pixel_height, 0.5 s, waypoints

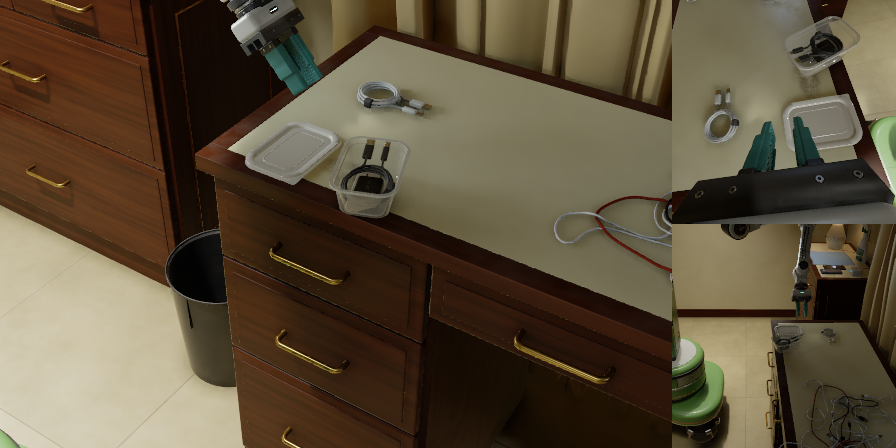R -50 676 1204, 55 76 -36, -55 0 -84, 27. Camera 760, 0 62 79, 100 1 0

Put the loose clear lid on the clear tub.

R319118022500501500500
